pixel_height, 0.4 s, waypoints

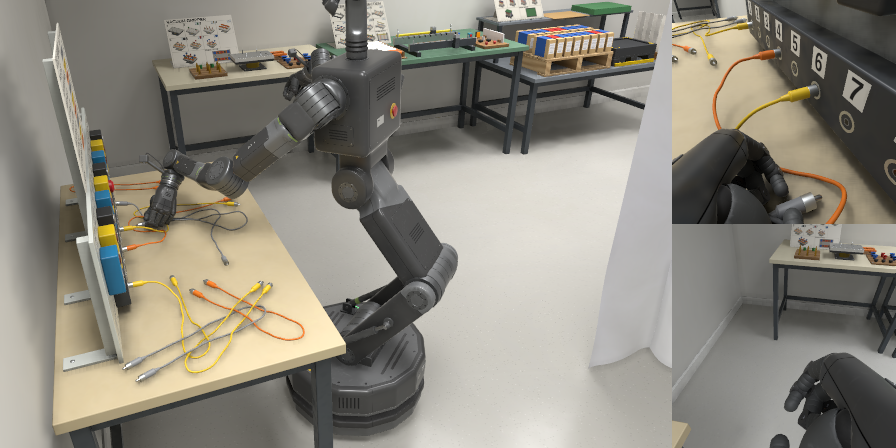R -204 644 2157, -54 83 -13, -24 0 97, 12, tips 17 28 106, 17 66 108, 6 44 74, -10 40 66, -21 39 60. L -607 875 1601, -55 82 -14, -29 -3 96, 8, tips 22 -27 106, 19 -56 108, 7 -44 74, -10 -40 66, -21 -39 60. Base. Camera 880, -1 48 88, 100 2 0

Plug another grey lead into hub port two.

R284098236500500500501t500500500i500500500m500500500r500500499l500500500 L146227000497500499496t495500501i501508498m500500500r500500500l500500500 B500500500
